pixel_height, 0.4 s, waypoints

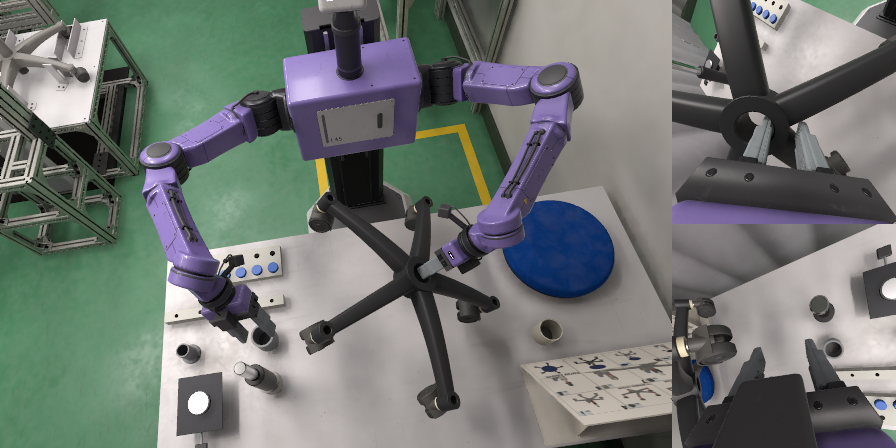R -252 870 192, 35 87 -35, -94 33 -11, 58. L 129 922 339, -57 81 -10, 67 53 52, 34. Base. Camera 1211, -8 89 45, 100 9 0

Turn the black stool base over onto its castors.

R241348306493516538500 L421282220507499458466 B500500500
